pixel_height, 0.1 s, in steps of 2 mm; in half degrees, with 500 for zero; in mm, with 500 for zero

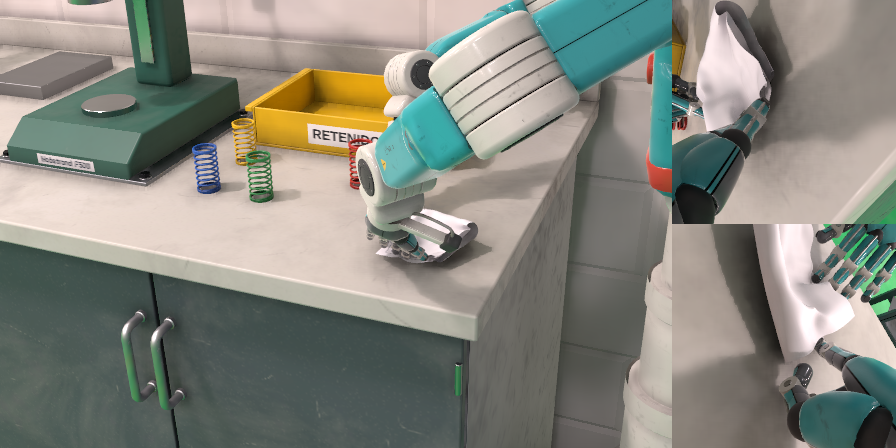R 68 473 974, 8 98 17, -43 19 -88, 0, tips 21 55 58, 17 96 63, 3 27 42, -7 24 39, -14 25 36. L 29 469 793, -32 94 -10, -30 -20 -93, 19, tips 37 -69 49, 18 -94 65, 3 -101 67, -11 -97 63, -26 -82 55. Camera 1324, -2 45 89, 100 4 0

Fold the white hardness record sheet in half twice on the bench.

R406209425501500499500t500500499i500496504m500500500r501500501l501499500 L381281426498505500496t500500500i503501501m502505505r500500500l500500501
